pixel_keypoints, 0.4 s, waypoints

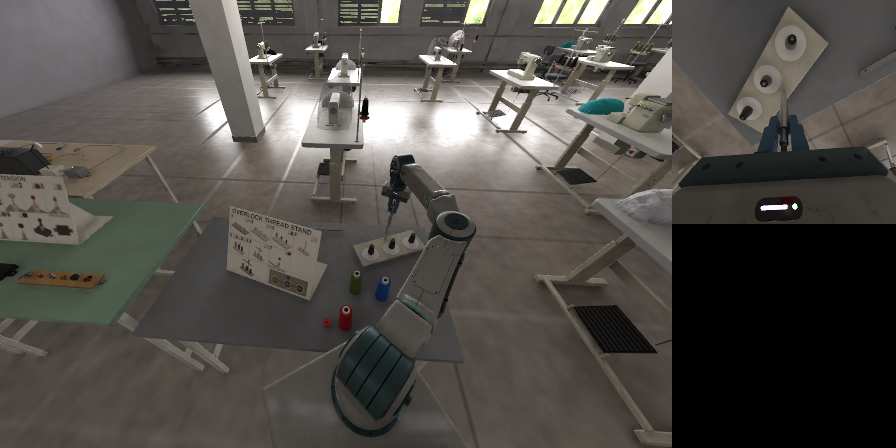R 250 -64 992, 0 72 70, -86 -35 37, 15. Base. Head -27 44. Camera 868, 0 -72 -70

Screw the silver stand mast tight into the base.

R560444500557479500553475500 B500500500 E500500
